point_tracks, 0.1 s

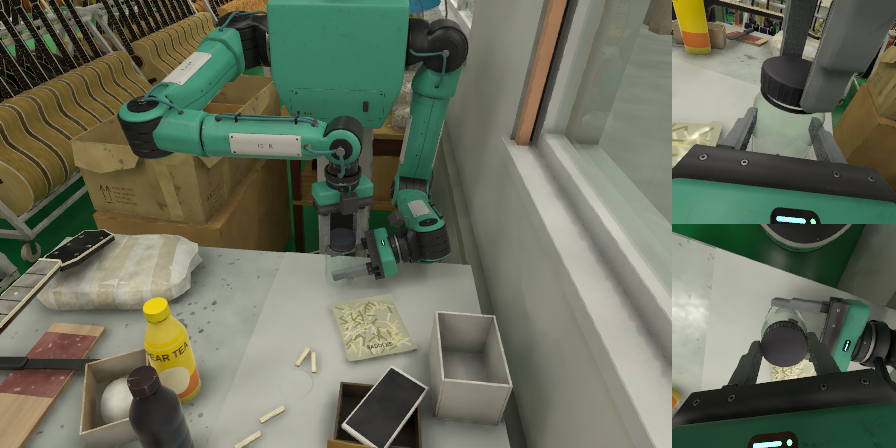R 11 22 903, -1 82 57, 93 -20 30, 57. L 1 84 942, -97 24 7, -9 -58 81, 66. Camera 648, 0 -82 -57
0: (341.7, 182.5, 0.835)
1: (323.0, 237.5, 0.891)
2: (357.6, 229.9, 0.914)
10: (390.2, 248.8, 0.934)
11: (333.8, 249.5, 0.977)
12: (337.3, 275.6, 0.907)

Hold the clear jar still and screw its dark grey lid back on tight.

0: (341.1, 183.6, 0.835)
1: (324.3, 234.1, 0.904)
2: (356.8, 235.7, 0.900)
10: (389.5, 248.5, 0.934)
11: (333.5, 250.8, 0.974)
12: (336.5, 273.8, 0.911)
